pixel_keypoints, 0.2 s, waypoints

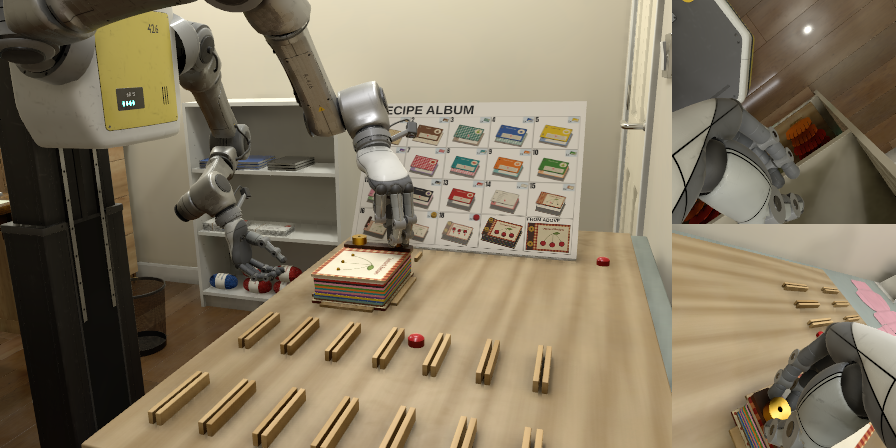R 98 19 1012, 3 97 25, 24 23 -94, 17, tips 16 35 134, 27 68 136, 6 68 135, -11 47 60. L -134 95 1434, 89 39 -25, 29 -89 -35, 14, tips 16 -36 134, 25 -66 136, 6 -66 135, -11 -67 131. Base. Camera 1198, -4 -97 -25

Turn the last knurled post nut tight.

R557407499550510500566519499t500500500i499500500m500500500r500500500 L399529500444547499440570501t499501500m500501500 B499500500
